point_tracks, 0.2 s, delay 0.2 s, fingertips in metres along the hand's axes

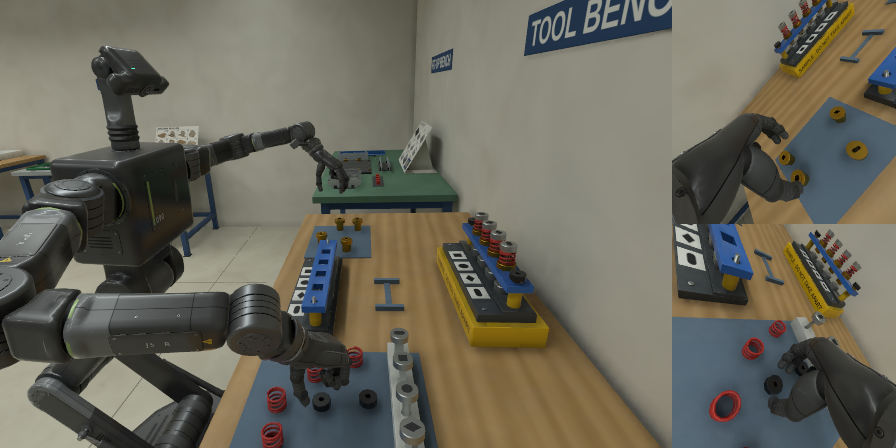R -27 277 620, 4 94 35, 77 -25 59, 44, tips 15 17 125, 23 76 126, 6 76 125, -9 40 66, -21 39 60. L -17 -126 1314, 4 94 34, -93 -9 36, 66, tips 15 -6 124, 24 -87 126, 6 -88 126, -10 -40 66, -21 -39 60. Base. Camera 1359, -4 -94 -35
0: (314.6, 327.9, 0.578)
1: (303.2, 397.7, 0.601)
2: (333.4, 378.3, 0.639)
3 thumb: (0.015, 0.017, 0.125)
4 index: (0.023, 0.076, 0.126)
5 middle: (0.006, 0.076, 0.125)
6 ring: (-0.009, 0.040, 0.066)
7 little: (-0.021, 0.039, 0.060)
10: (328.6, 153.8, 1.273)
11: (319.1, 186.9, 1.330)
12: (341.5, 188.3, 1.299)
13 thumb: (0.015, -0.006, 0.124)
14 index: (0.024, -0.087, 0.126)
15 middle: (0.006, -0.088, 0.126)
16 ring: (-0.010, -0.040, 0.066)
17 little: (-0.021, -0.039, 0.060)
base: (0.000, 0.000, 0.000)

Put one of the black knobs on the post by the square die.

0: (315.2, 340.3, 0.586)
1: (304.0, 408.8, 0.609)
2: (333.7, 389.0, 0.646)
10: (328.6, 153.8, 1.273)
11: (319.1, 186.9, 1.330)
12: (341.6, 188.3, 1.299)
17 little: (-0.021, -0.039, 0.059)
